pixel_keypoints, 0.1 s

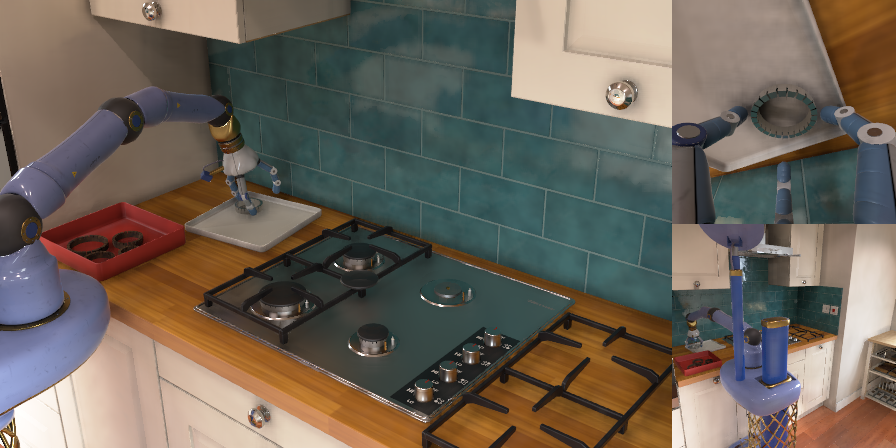R -198 -64 2189, 31 80 51, 9 -56 83, 91, tips 0 -54 146, 47 27 147, -46 26 147. Base. Camera 882, -3 -91 -42

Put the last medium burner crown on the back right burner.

R402400500416477502423444499t500501500i499500500m501500500 B500500500
